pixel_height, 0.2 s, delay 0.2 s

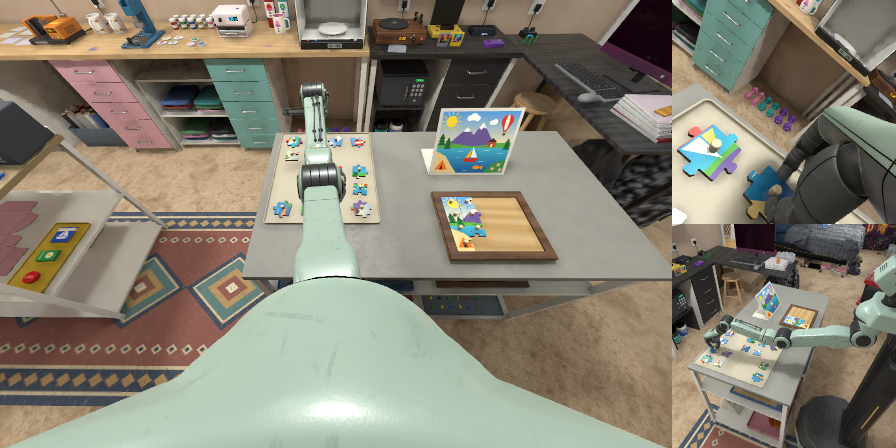R -96 593 822, 1 100 0, -3 0 100, 11, tips 20 35 148, 21 78 150, 8 52 89, -14 48 80. Base. Head 0 57. Camera 629, -1 84 54, 100 1 0

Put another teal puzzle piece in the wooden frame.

R314136031500500500500t500500500i500500500m500500500r500500500 B500500500
